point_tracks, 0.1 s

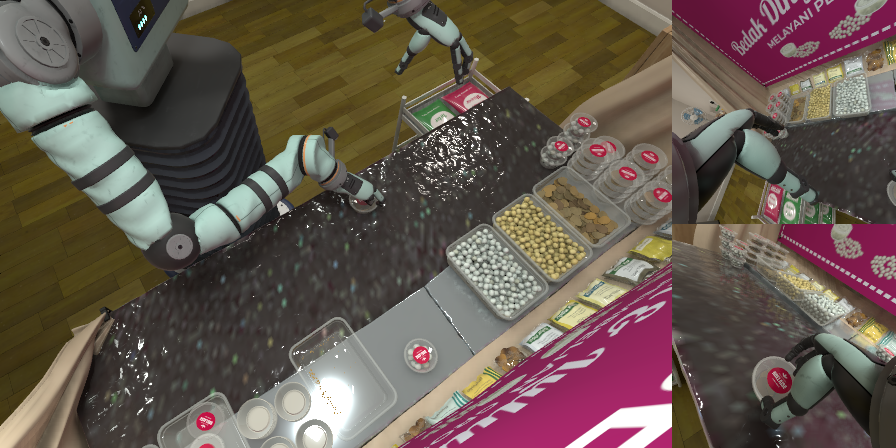R 65 -62 902, 18 21 96, 86 44 -26, 39, tips 13 4 97, 13 74 99, 6 37 56. L 154 -248 654, 0 47 88, -98 -16 9, 81, tips 13 10 103, 18 -89 104, 3 -89 105. Camera 775, 0 -48 -88
0: (357.1, 179.1, 0.787)
1: (352.5, 190.3, 0.910)
2: (375.3, 201.3, 0.895)
3: (0.013, 0.004, 0.097)
4: (0.013, 0.074, 0.099)
5: (0.006, 0.037, 0.056)
10: (446.9, 1.5, 0.548)
11: (398.5, 68.0, 0.658)
12: (460.0, 75.9, 0.649)
13: (0.013, 0.010, 0.103)
14: (0.018, -0.089, 0.104)
15: (0.003, -0.089, 0.105)

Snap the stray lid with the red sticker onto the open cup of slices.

0: (357.3, 179.2, 0.788)
1: (353.0, 190.5, 0.910)
2: (375.1, 201.2, 0.896)
3: (0.013, 0.005, 0.098)
10: (447.5, 1.7, 0.548)
11: (399.0, 68.2, 0.658)
12: (460.5, 76.1, 0.649)
